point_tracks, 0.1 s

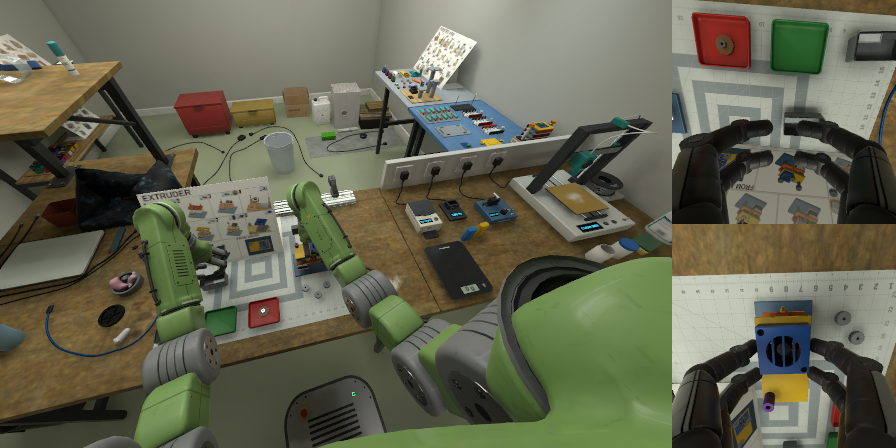R -87 86 817, 0 63 78, 22 76 -61, 52, tips 18 -34 146, 18 34 146, -18 34 146, -18 -34 146. L -388 148 716, 3 62 78, -96 23 -15, 22, tips 18 19 131, 18 -19 131, -18 -19 131, -18 19 131. Base. Camera 788, 0 -63 -78
0: (307.6, 226.3, 0.723)
1: (309.1, 239.1, 0.839)
2: (312.3, 255.8, 0.795)
3: (0.018, -0.034, 0.146)
4: (0.018, 0.034, 0.146)
5: (-0.018, 0.034, 0.146)
6: (-0.018, -0.034, 0.146)
10: (190.2, 250.0, 0.622)
11: (203.4, 272.2, 0.713)
12: (217.5, 268.7, 0.719)
13: (0.018, 0.019, 0.131)
14: (0.018, -0.019, 0.131)
15: (-0.018, -0.019, 0.131)
16: (-0.018, 0.019, 0.131)
base: (0.000, 0.000, 0.000)

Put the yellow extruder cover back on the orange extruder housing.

0: (307.4, 225.9, 0.724)
1: (309.3, 240.3, 0.835)
2: (311.8, 253.5, 0.800)
3: (0.018, -0.017, 0.142)
4: (0.018, 0.009, 0.139)
5: (-0.018, 0.009, 0.139)
6: (-0.018, -0.009, 0.139)
10: (190.3, 250.0, 0.622)
11: (203.4, 272.3, 0.713)
12: (217.5, 268.7, 0.719)
